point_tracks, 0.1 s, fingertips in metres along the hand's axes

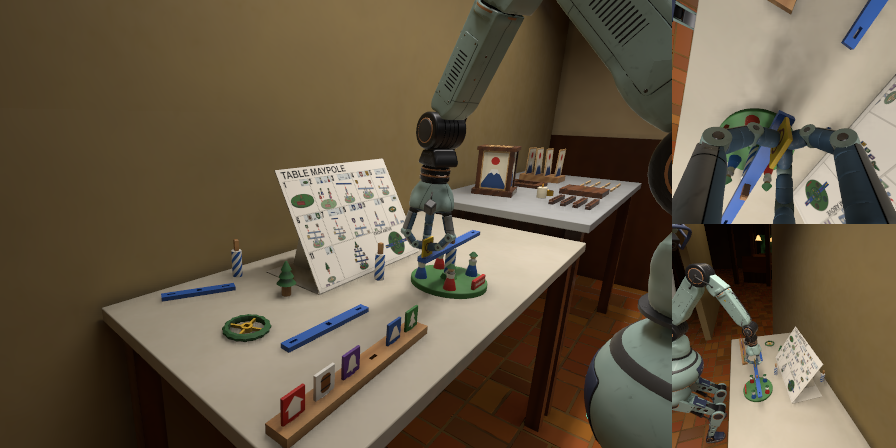R 195 53 878, -6 95 30, -70 -25 67, 3, tips 0 -13 133, 7 4 132, -7 5 132. Base. Camera 393, 2 -96 -26
0: (431.3, 193.9, 0.842)
1: (428.9, 249.1, 0.871)
2: (419.8, 246.0, 0.886)
3 thumb: (0.000, -0.013, 0.133)
4 index: (0.007, 0.004, 0.132)
5 middle: (-0.007, 0.005, 0.132)
base: (0.000, 0.000, 0.000)

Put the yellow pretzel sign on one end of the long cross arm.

0: (431.2, 193.9, 0.842)
1: (428.2, 248.9, 0.872)
2: (420.4, 246.2, 0.885)
3 thumb: (0.000, -0.011, 0.131)
4 index: (0.005, 0.002, 0.131)
5 middle: (-0.005, 0.002, 0.130)
